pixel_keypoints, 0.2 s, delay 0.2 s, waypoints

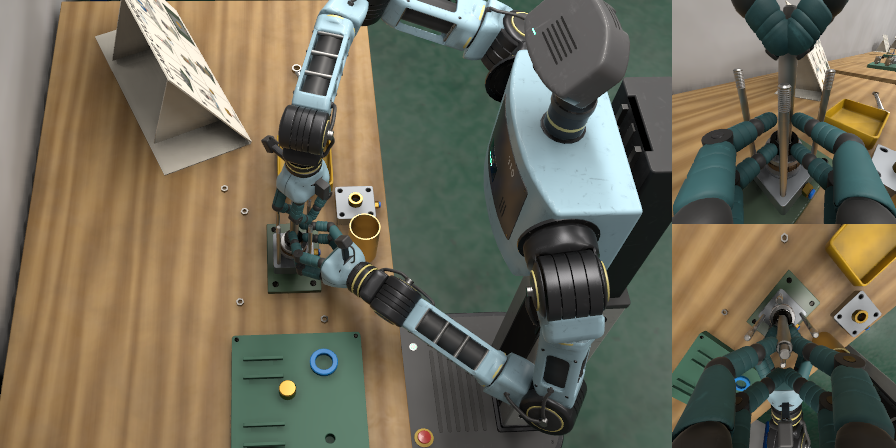R -58 -24 1511, -4 54 84, 69 -59 41, 9, tips 19 -12 130, 19 13 130, -19 4 130, -19 -5 130. L -63 26 1585, -74 -48 47, 66 -61 43, 13, tips 18 15 131, 19 -15 131, -19 -15 131, -19 15 131. Base. Camera 1447, 5 -54 -84

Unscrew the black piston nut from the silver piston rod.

R457422495451480500462485491t500524487i500461471m500466472r500535472 L514568501469511499458526501t500500500i500500500m500506498r500496499 B500500500
